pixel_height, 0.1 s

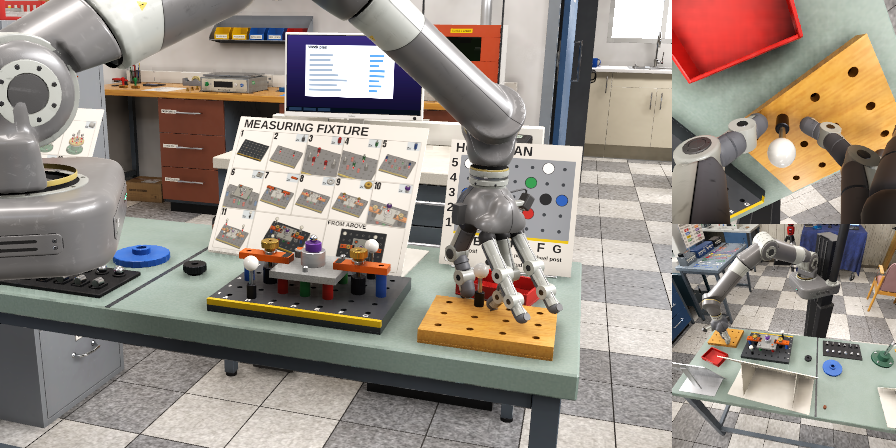R 237 414 1122, 0 100 0, 53 0 -85, 36, tips 0 -31 176, 30 125 157, 0 29 178, -30 119 162. Base. Camera 440, 0 26 97, 100 -1 0

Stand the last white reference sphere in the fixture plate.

R479290026500500500490t500505500i500500500m500495500r500505495 B500500500
